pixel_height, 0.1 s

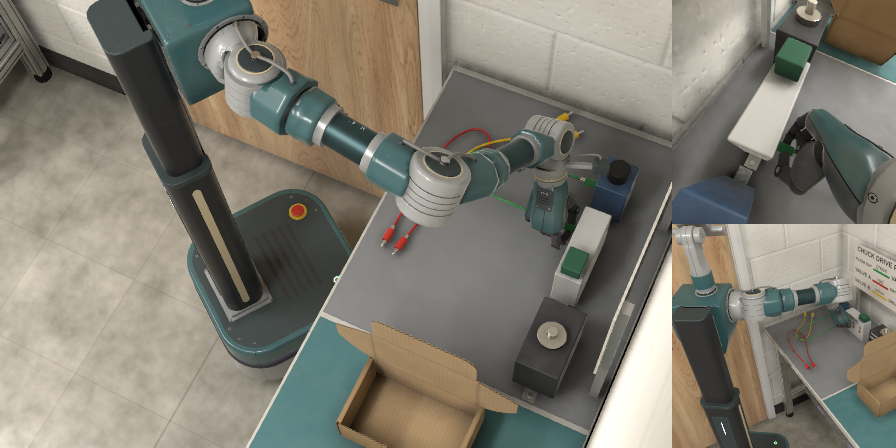R 259 1806 873, 42 90 7, -44 27 -86, 1, tips 17 35 105, 18 58 108, 7 46 62, -10 44 56, -22 42 51. Base. Camera 1845, -9 89 45, 99 10 0

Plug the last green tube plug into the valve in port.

R574229039500500500499t505521488i505478484m500500500r500500500l500501500 B500500500
